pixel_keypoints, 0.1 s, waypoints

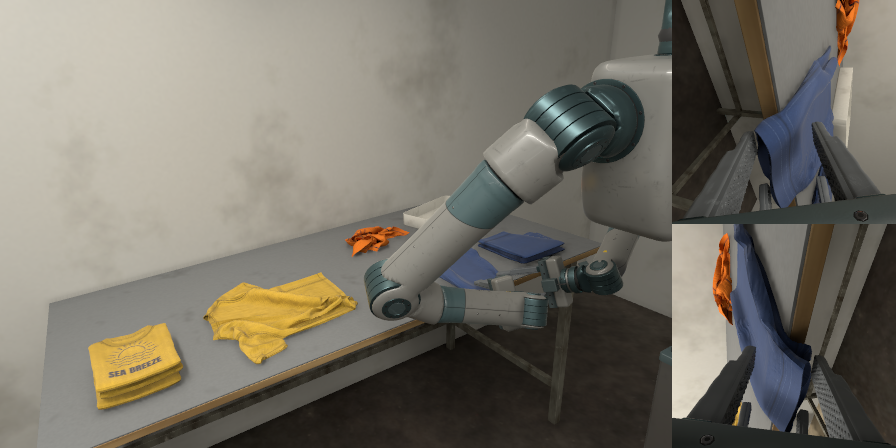R 484 178 1329, -69 18 70, 26 97 0, 60. L 408 198 1290, -9 2 100, -25 -97 0, 60. Base. Camera 665, -8 -94 -34

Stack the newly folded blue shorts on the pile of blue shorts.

R709585501663571500670611500 L664614500641586500648623500 B500500500
